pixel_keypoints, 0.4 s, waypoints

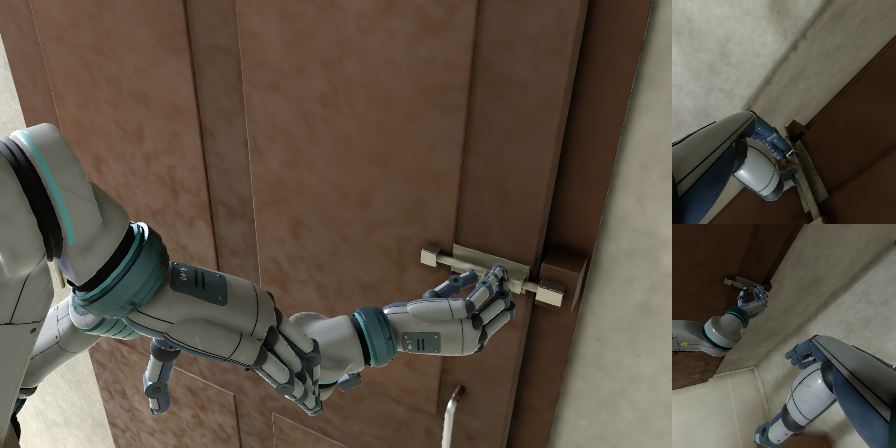R -79 128 543, 1 84 55, 98 -11 14, 93, tips 15 -10 122, 21 103 119, 4 105 123, -13 105 119, -28 101 98. L 169 71 801, 57 -59 58, -82 -31 48, 22, tips 15 -31 121, 21 -67 123, 4 -67 123, -13 -67 119, -28 -68 108. Camera 1798, -1 -84 -55

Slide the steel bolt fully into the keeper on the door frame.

R383559499 L582722472591583497683636452t500541500i500464496m500463500r500464500l500467491
